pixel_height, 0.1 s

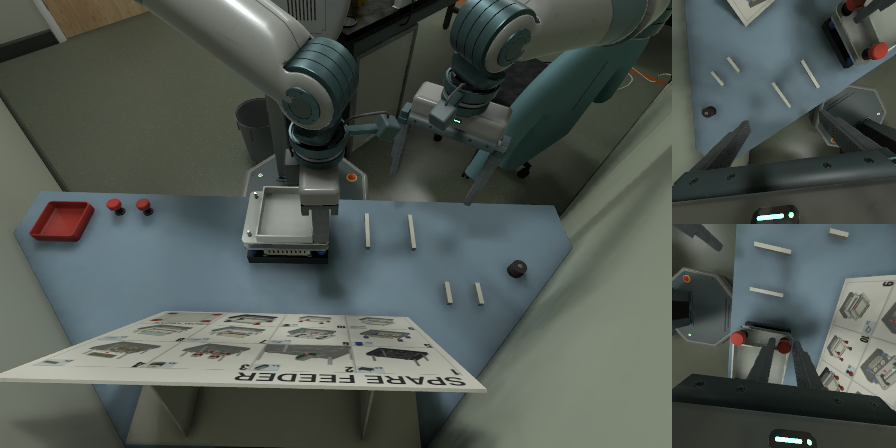R -14 465 312, 0 100 1, 3 1 -100, 32. L 181 450 398, 0 100 0, -88 0 47, 128. Base. Camera 578, 2 83 56, 100 -2 0

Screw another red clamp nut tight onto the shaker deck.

R320224113500432500506 L431181128
